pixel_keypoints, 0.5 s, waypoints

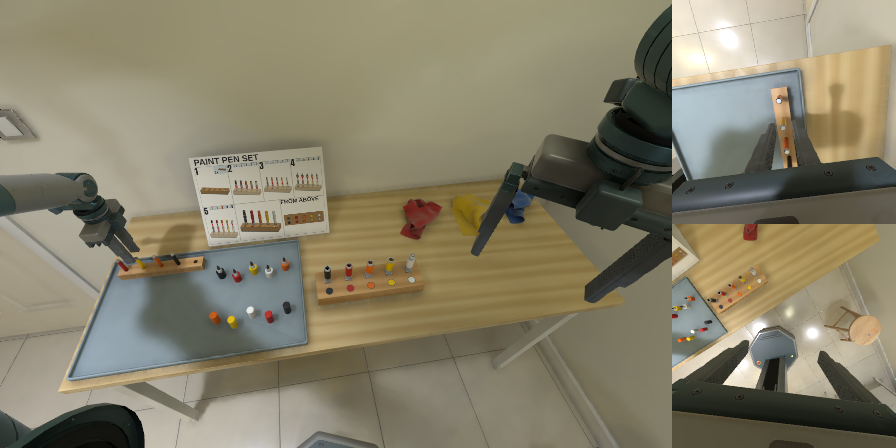R 260 55 387, 0 67 74, 86 38 -34, 128. L -607 89 871, 0 67 75, -15 -74 66, 30. Base. Camera 814, 0 -67 -75

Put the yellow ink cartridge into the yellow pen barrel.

R754462501 L274504500
